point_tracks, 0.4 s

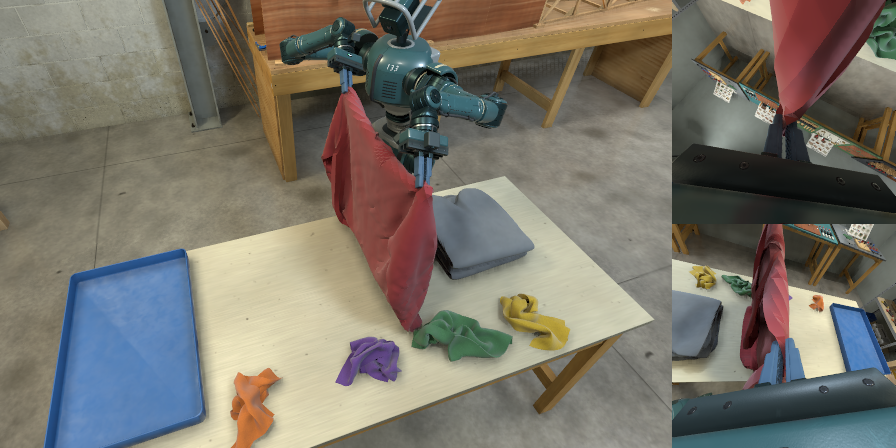R 34 -428 1293, 5 99 -14, -80 -4 -60, 6. L 204 -96 956, -6 99 -16, 93 12 36, 6. Base. Camera 1938, 0 -71 -70
0: (343.8, 53.9, 1.309)
1: (349.0, 89.9, 1.301)
2: (342.5, 87.9, 1.285)
10: (422.9, 134.2, 0.975)
11: (426.2, 183.4, 0.961)
12: (416.6, 181.7, 0.951)
base: (0.000, 0.000, 0.000)

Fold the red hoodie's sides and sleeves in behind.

0: (331.0, 69.1, 1.323)
1: (334.5, 105.8, 1.322)
2: (327.8, 104.0, 1.306)
10: (406.3, 155.0, 0.995)
11: (406.2, 203.5, 0.982)
12: (397.2, 201.6, 0.973)
